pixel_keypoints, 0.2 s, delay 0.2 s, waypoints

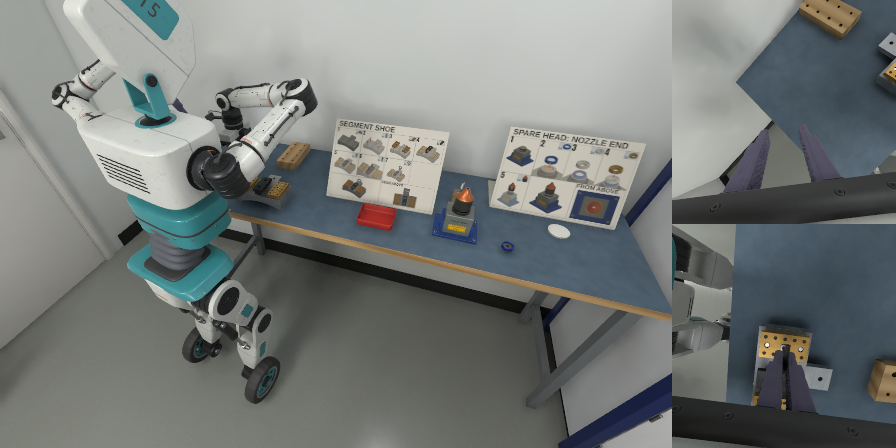R -354 -218 1225, 1 75 66, 32 -63 70, 6. L -611 -455 1252, 21 43 88, 55 69 -47, 44. Base. Camera 779, 0 -75 -67

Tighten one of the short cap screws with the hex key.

R401372498407417502408414495 L324290500348333500342320500 B500500500
